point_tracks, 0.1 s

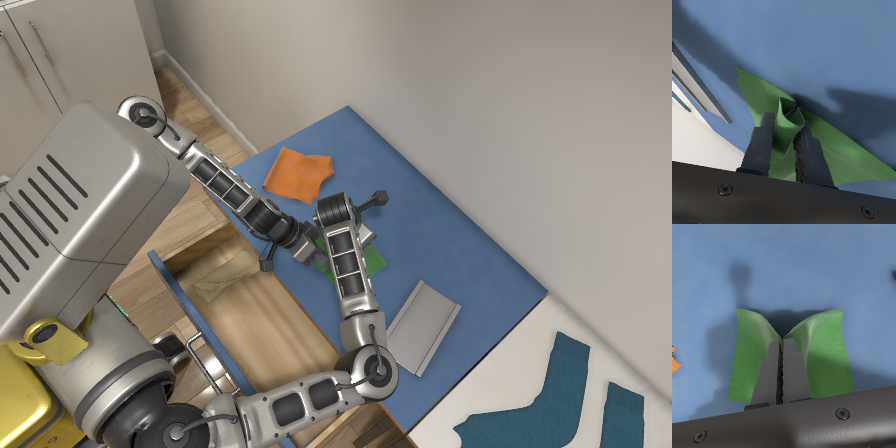R 50 21 1044, 24 21 95, 67 67 -32, 2. L -19 86 1076, 63 49 60, -38 -48 79, 19. Base. Camera 1789, 11 -52 -85
0: (345.4, 221.0, 0.930)
1: (354.0, 229.0, 1.047)
2: (360.7, 235.7, 1.040)
10: (291.4, 235.5, 1.005)
11: (323.9, 255.5, 1.092)
12: (330.1, 264.7, 1.061)
base: (0.000, 0.000, 0.000)

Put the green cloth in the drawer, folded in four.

0: (345.5, 221.0, 0.931)
1: (354.3, 229.3, 1.047)
2: (360.4, 235.4, 1.041)
10: (292.0, 235.3, 1.006)
11: (325.1, 256.7, 1.089)
12: (329.7, 263.6, 1.066)
